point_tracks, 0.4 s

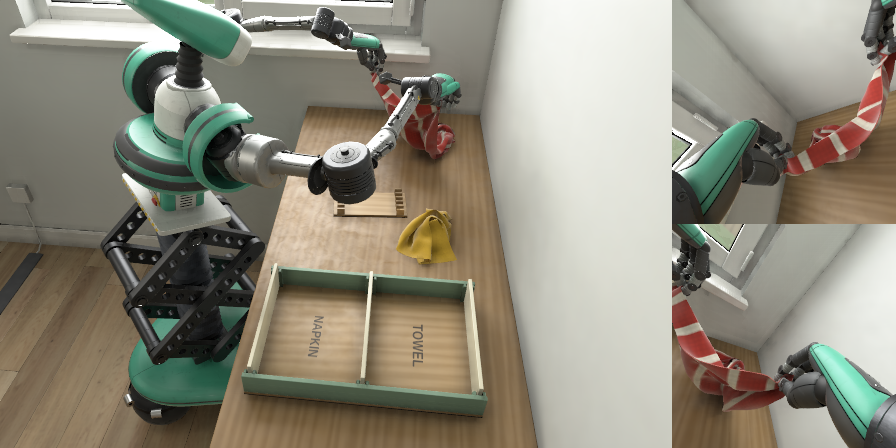R 272 -316 1474, 23 44 87, 50 -82 29, 0, tips 16 53 119, 24 58 126, 3 53 124, -12 51 122, -27 53 110. L 113 -446 1622, 25 66 71, -90 43 -9, 0, tips 12 -53 119, 24 -54 125, 3 -60 126, -13 -52 122, -28 -53 109. Base. Camera 975, 0 -75 -66
0: (434.0, 73.8, 1.370)
1: (435.7, 107.1, 1.472)
2: (439.1, 101.4, 1.477)
3: (0.016, 0.053, 0.119)
4: (0.024, 0.058, 0.126)
5: (0.003, 0.053, 0.124)
6: (-0.012, 0.051, 0.122)
7: (-0.027, 0.053, 0.110)
10: (364.8, 33.7, 1.537)
11: (370.5, 72.1, 1.621)
12: (376.6, 69.3, 1.622)
13: (0.012, -0.053, 0.119)
14: (0.024, -0.054, 0.125)
15: (0.003, -0.060, 0.126)
16: (-0.013, -0.052, 0.122)
17: (-0.028, -0.053, 0.109)
base: (0.000, 0.000, 0.000)

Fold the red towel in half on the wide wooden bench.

0: (427.9, 55.2, 1.328)
1: (430.9, 91.7, 1.427)
2: (434.9, 86.2, 1.432)
3: (0.020, 0.078, 0.103)
4: (0.019, 0.035, 0.115)
5: (0.004, 0.045, 0.120)
6: (-0.012, 0.052, 0.122)
7: (-0.028, 0.054, 0.109)
10: (353.4, 17.4, 1.497)
11: (361.4, 56.6, 1.584)
12: (367.4, 53.2, 1.585)
13: (0.020, -0.077, 0.103)
14: (0.020, -0.036, 0.115)
15: (0.005, -0.047, 0.120)
